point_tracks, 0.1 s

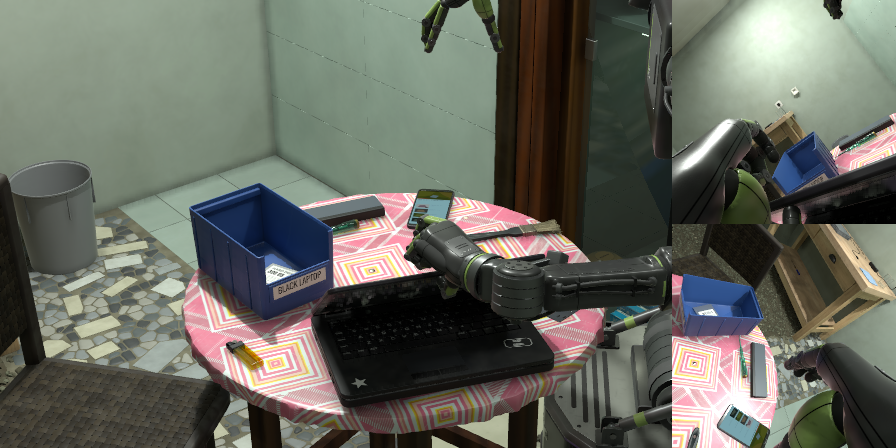R 217 -304 1907, 5 88 48, -98 -4 17, 96, tips 15 -12 123, 21 106 124, 4 106 125, -13 107 122, -28 104 102. L 136 59 1655, -36 36 86, 42 88 -19, 29, tips 16 -16 107, 16 -77 108, 6 -44 74, -10 -40 66, -21 -39 59. Camera 1024, -5 -88 -48
0: (462.6, -25.0, 1.849)
1: (496.7, 44.6, 1.897)
2: (428.3, 44.0, 1.916)
3: (0.015, -0.012, 0.123)
4: (0.021, 0.106, 0.124)
5: (0.004, 0.106, 0.125)
6: (-0.013, 0.107, 0.122)
7: (-0.028, 0.104, 0.102)
10: (463.8, 234.8, 1.552)
11: (434.3, 278.1, 1.650)
12: (419.6, 248.3, 1.660)
13: (0.016, -0.016, 0.107)
14: (0.016, -0.077, 0.108)
15: (0.006, -0.044, 0.074)
16: (-0.010, -0.040, 0.066)
17: (-0.021, -0.039, 0.059)

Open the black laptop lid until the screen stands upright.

0: (463.0, -25.0, 1.849)
1: (496.9, 44.7, 1.896)
2: (428.5, 44.0, 1.916)
10: (455.2, 200.1, 1.565)
11: (425.9, 244.3, 1.664)
12: (412.1, 216.4, 1.673)
13: (0.016, -0.018, 0.106)
15: (0.006, -0.044, 0.075)
17: (-0.021, -0.039, 0.060)
